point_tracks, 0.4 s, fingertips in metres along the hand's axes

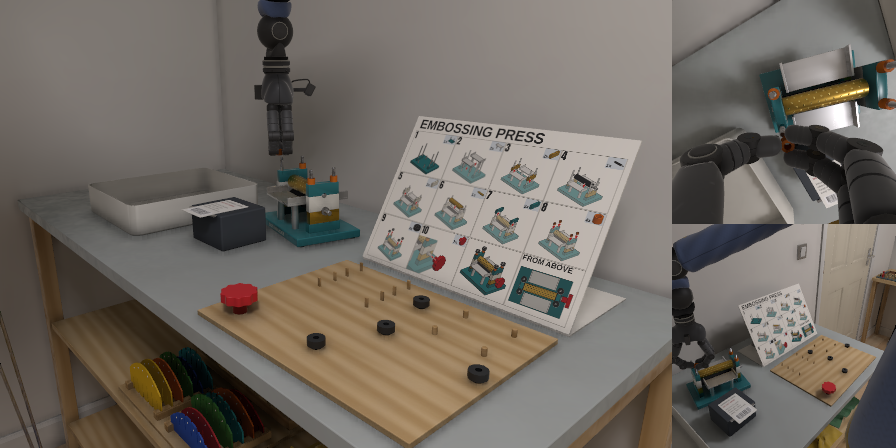R -129 -160 1281, 0 96 29, 19 28 -94, 2, tips 0 -14 158, 15 10 160, -15 11 160. Base. Camera 389, 0 -96 -29
0: (276.5, 98.8, 1.246)
1: (277.7, 151.9, 1.291)
2: (278.6, 153.5, 1.271)
3 thumb: (0.000, -0.014, 0.158)
4 index: (0.015, 0.010, 0.160)
5 middle: (-0.015, 0.011, 0.160)
base: (0.000, 0.000, 0.000)

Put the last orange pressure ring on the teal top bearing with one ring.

0: (278.1, 101.1, 1.256)
1: (279.9, 154.1, 1.298)
2: (280.7, 155.4, 1.279)
3 thumb: (0.000, -0.011, 0.157)
4 index: (0.015, 0.009, 0.159)
5 middle: (-0.015, 0.009, 0.159)
